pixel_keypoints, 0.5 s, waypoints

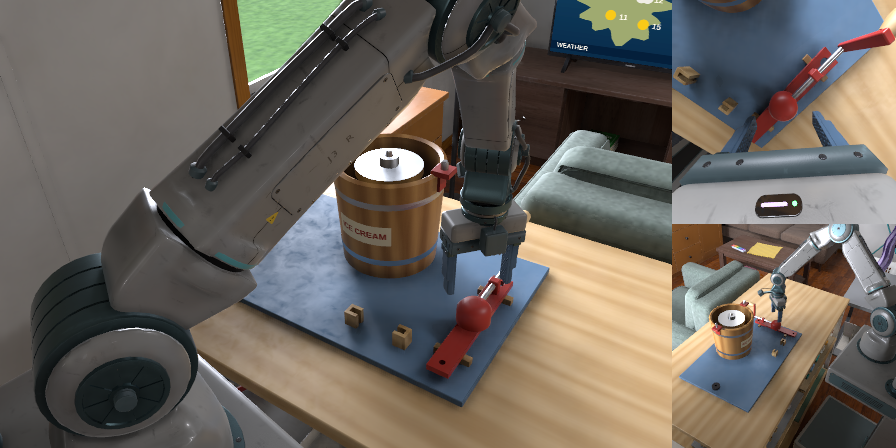R 214 84 912, 5 83 56, 97 -17 16, 80. Base. Camera 705, -5 -83 -56

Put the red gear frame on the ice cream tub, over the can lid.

R641540542605641538664621540 B500500500
